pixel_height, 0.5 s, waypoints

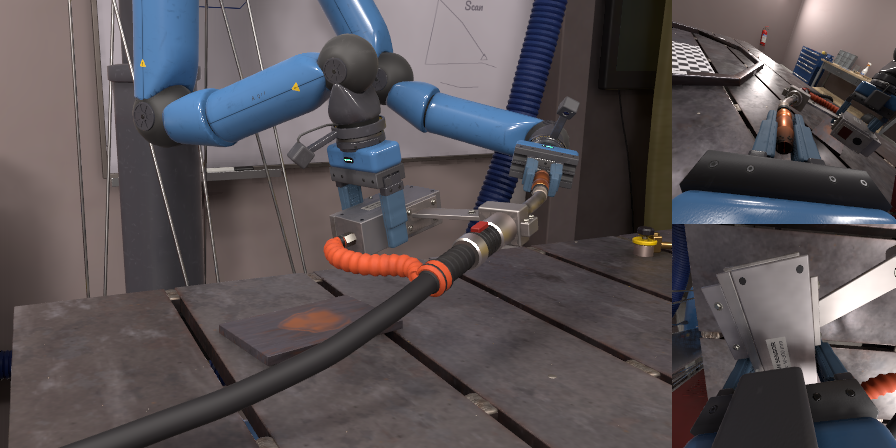R 57 222 914, 19 98 12, 62 -2 -79, 71. L 295 167 986, -30 15 -94, -95 -16 28, 22. Camera 333, 0 23 97, 100 -1 0

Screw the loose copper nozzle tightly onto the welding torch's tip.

R376226116497500497490 L541181167525487578478
